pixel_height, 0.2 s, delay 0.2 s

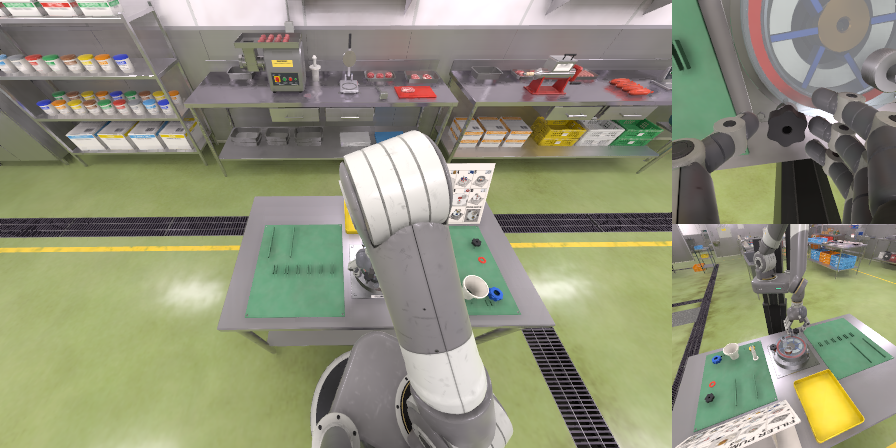R 124 797 359, 1 100 0, 98 -1 -20, 50, tips 0 -38 175, 30 35 178, 0 36 178, -30 36 178. Base. Camera 911, 0 80 60, 100 0 0

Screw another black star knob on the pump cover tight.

R367275113500407501501t500499500i500499500m500500500r500500500 B500500500
